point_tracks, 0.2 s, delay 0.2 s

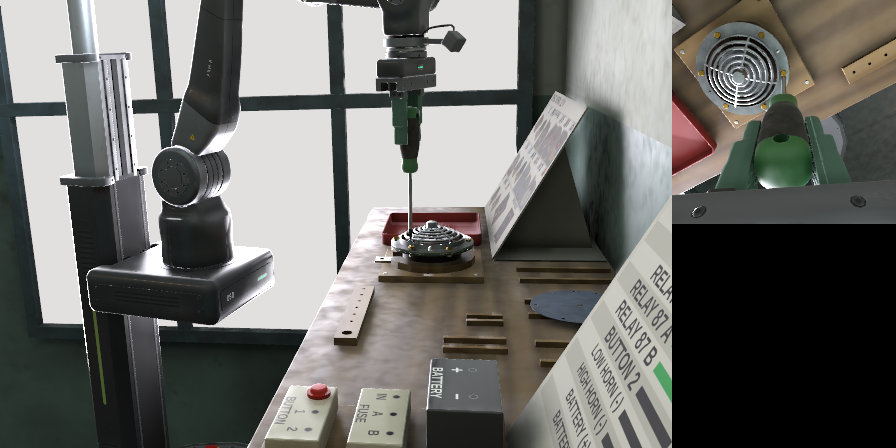R 114 -141 1193, 4 97 23, -57 21 -79, 31. Base. Camera 378, -4 -97 -23
0: (405.5, 57.5, 1.165)
1: (414.5, 132.8, 1.213)
2: (398.5, 136.6, 1.172)
base: (0.000, 0.000, 0.000)

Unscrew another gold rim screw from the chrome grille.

0: (407.4, 56.6, 1.166)
1: (421.2, 133.1, 1.195)
2: (395.5, 134.2, 1.193)
